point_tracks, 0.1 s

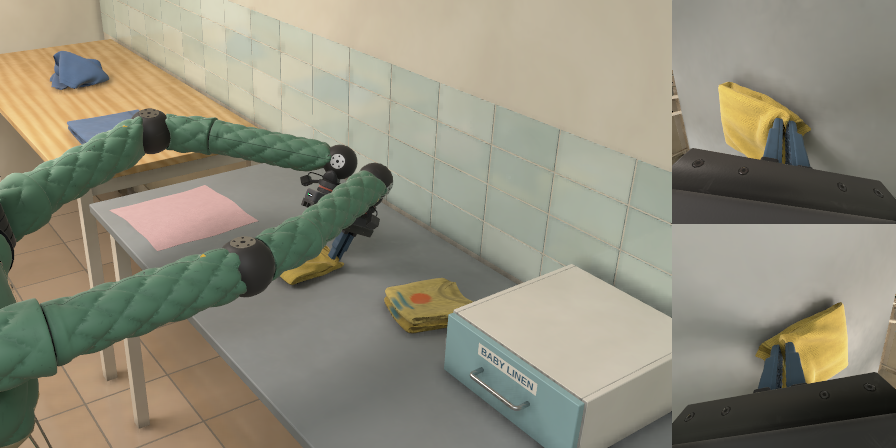R -1 75 2028, -45 86 24, -73 -20 -65, 7. L -60 37 2101, -34 94 9, 73 20 66, 6. Base. Camera 1020, 1 -89 -45
0: (356.9, 211.3, 1.999)
1: (338.6, 254.2, 2.037)
2: (330.7, 252.3, 2.019)
10: (327.3, 193.4, 2.090)
11: (315.3, 238.5, 2.110)
12: (307.7, 236.6, 2.093)
base: (0.000, 0.000, 0.000)

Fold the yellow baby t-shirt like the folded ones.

0: (356.3, 211.4, 1.998)
1: (339.7, 254.7, 2.040)
2: (329.0, 252.2, 2.016)
10: (327.2, 193.1, 2.092)
11: (317.1, 238.6, 2.114)
12: (306.5, 236.1, 2.091)
